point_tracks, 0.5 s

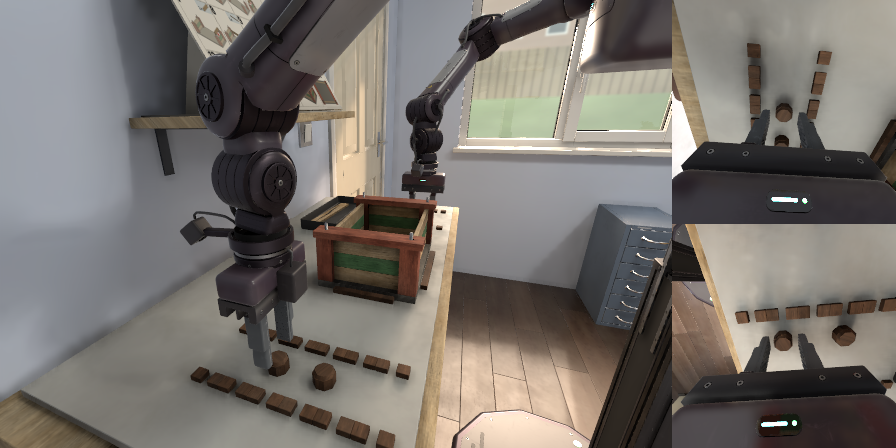R 244 -25 893, 3 94 34, -93 -10 36, 40. L -77 149 390, 3 94 34, 37 -32 87, 40. Camera 323, -3 -94 -34
0: (423.0, 172.6, 0.852)
1: (431.1, 215.2, 0.882)
2: (409.7, 213.3, 0.904)
10: (263.3, 255.4, 0.350)
11: (285.3, 327.6, 0.416)
12: (259.3, 359.0, 0.364)

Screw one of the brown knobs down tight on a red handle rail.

0: (423.8, 174.5, 0.856)
1: (431.6, 216.9, 0.886)
2: (410.5, 215.0, 0.907)
10: (263.6, 255.3, 0.350)
11: (285.5, 327.6, 0.417)
12: (259.5, 358.9, 0.365)
